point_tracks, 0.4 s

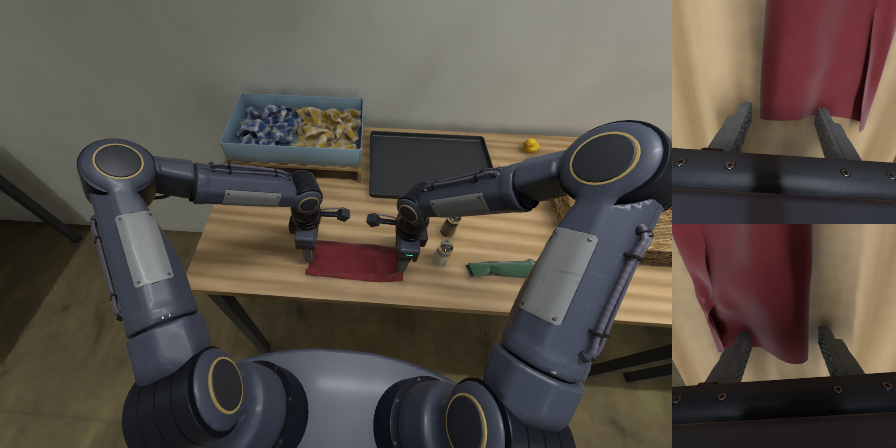R 170 84 794, 1 57 82, 9 -82 57, 68. L -68 60 811, 0 57 82, -9 82 -57, 64. Base. Head 5 55. Camera 713, 0 -57 -82
0: (408.0, 229.9, 0.695)
1: (399.8, 269.9, 0.769)
2: (398.7, 240.7, 0.819)
10: (306.4, 219.2, 0.712)
11: (307.5, 258.8, 0.787)
12: (311.9, 232.1, 0.835)
base: (0.000, 0.000, 0.000)
head: (0.086, 0.960)

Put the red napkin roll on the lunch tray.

0: (408.0, 229.8, 0.695)
1: (399.8, 268.5, 0.771)
2: (398.7, 241.9, 0.816)
10: (306.4, 219.2, 0.712)
11: (307.7, 257.5, 0.789)
12: (311.7, 233.3, 0.832)
head: (0.087, 0.960)
